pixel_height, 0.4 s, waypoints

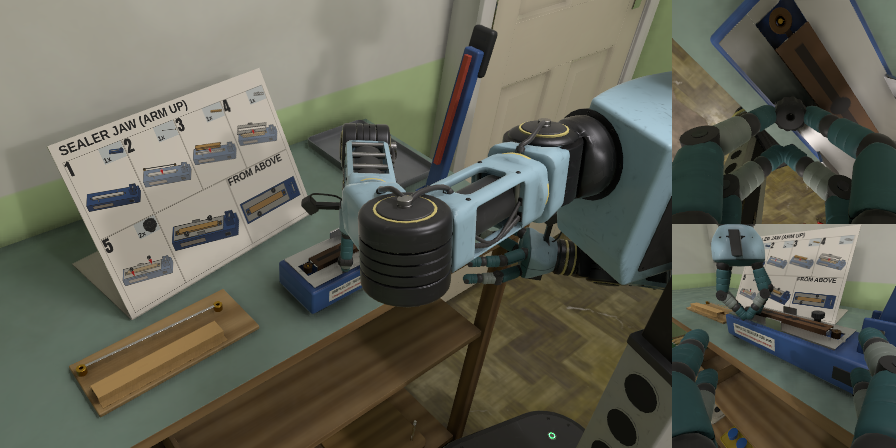R 260 665 804, -98 1 18, 18 0 98, 112, tips 19 -66 131, 19 66 131, -19 66 131, -19 -66 131. L 61 676 768, 1 100 2, 2 -2 100, 18, tips 18 21 130, 19 -13 130, -19 -5 130, -19 5 130. Base. Camera 757, 2 62 79, 100 -4 0

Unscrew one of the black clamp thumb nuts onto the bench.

R472244093500500500500t500500500i500500500m500500500r500500500 L354259082499476501485t501481493i499522489m500523485r500477485 B500500500
